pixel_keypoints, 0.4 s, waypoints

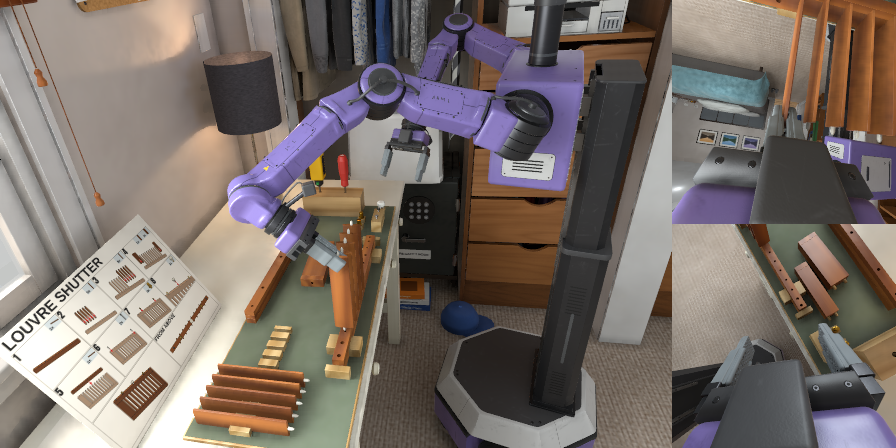R 181 -139 1286, -26 96 -7, -85 -20 49, 94. L 4 73 904, 80 58 16, 20 -50 84, 7. Base. Camera 746, -9 -86 -50

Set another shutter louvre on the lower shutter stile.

R574364500 L451507504502555501501563507 B500500500
